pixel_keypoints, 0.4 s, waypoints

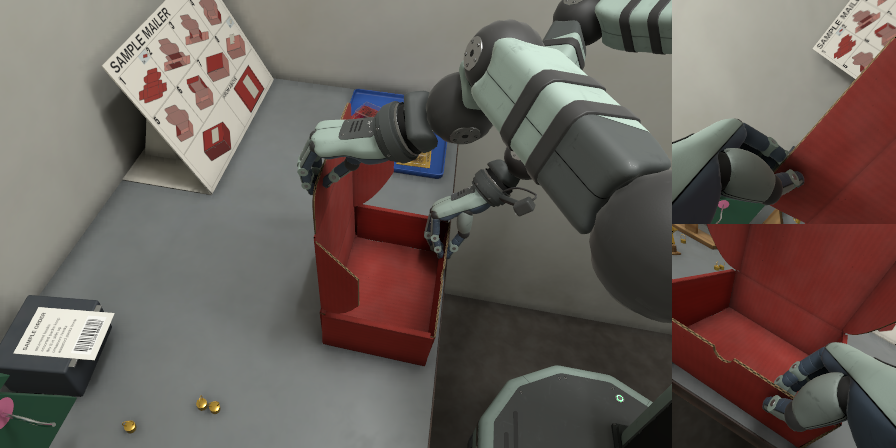R 178 46 891, -11 92 38, -97 -18 15, 0, tips 13 33 104, 17 42 104, 5 43 104, -11 43 102. L -16 -57 666, -31 59 74, 92 38 9, 0, tips 12 -35 104, 17 -44 105, 2 -45 105, -11 -46 103. Base. Camera 1504, 2 -68 -73

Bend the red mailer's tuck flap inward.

R619438500611541500599538500t504527485i499484492m500491496r501495497 L526323499497435499482426498t504473485i500517492m502510495r501506498 B500500500
